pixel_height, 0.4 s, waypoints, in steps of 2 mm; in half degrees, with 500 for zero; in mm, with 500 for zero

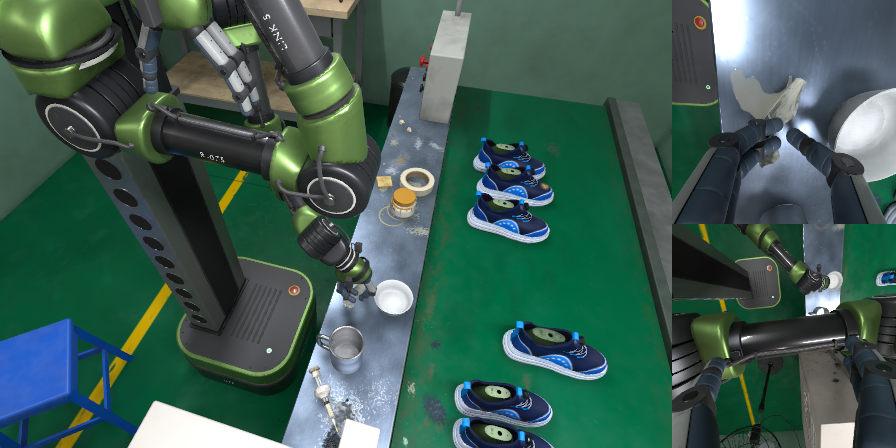R -185 281 467, 0 100 0, 96 0 -29, 126, tips 0 -75 146, 12 74 147, -12 74 147. L 46 912 518, 12 99 -3, 95 -12 -29, 4, tips 0 11 145, 12 -9 147, -12 -10 147. Camera 1680, -1 77 64, 100 1 0

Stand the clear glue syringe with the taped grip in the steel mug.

R197090699500500500500 L359289384500500500501t500500500i500499501m500499500
